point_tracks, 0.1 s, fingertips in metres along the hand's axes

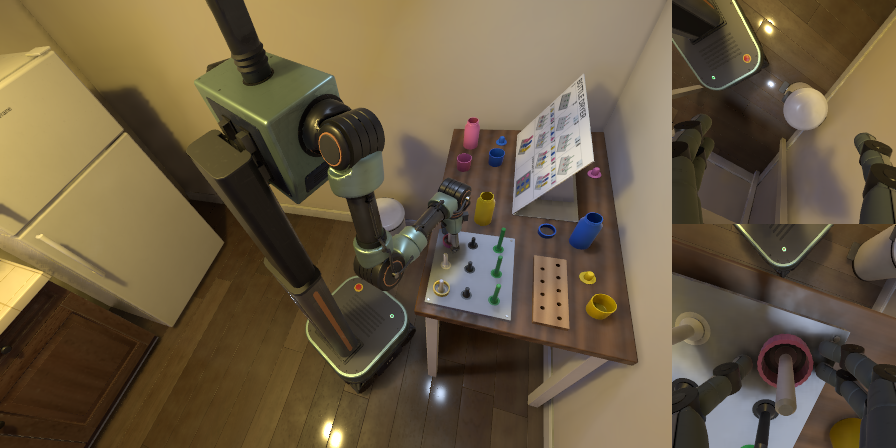R 382 53 1091, 23 59 77, -2 -79 61, 59, tips 0 -38 145, 12 39 147, -12 37 146. L 9 -282 1347, 23 60 77, -21 -74 64, 126, tips 0 75 145, 12 -74 147, -12 -74 147. Base. Camera 994, -23 -60 -77
0: (451.3, 216.9, 0.999)
1: (452.6, 248.7, 1.067)
2: (446.9, 229.3, 1.115)
3 thumb: (0.000, -0.038, 0.145)
4 index: (0.012, 0.039, 0.147)
5 middle: (-0.012, 0.037, 0.146)
10: (330.3, 130.6, 1.255)
11: (333.5, 144.1, 1.394)
12: (341.3, 165.5, 1.300)
13 thumb: (0.000, 0.075, 0.145)
14 index: (0.012, -0.074, 0.147)
15 middle: (-0.012, -0.074, 0.147)
base: (0.000, 0.000, 0.000)

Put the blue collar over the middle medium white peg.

0: (451.5, 216.0, 0.994)
1: (452.8, 248.0, 1.062)
2: (447.1, 228.5, 1.111)
4 index: (0.012, 0.038, 0.147)
5 middle: (-0.012, 0.038, 0.146)
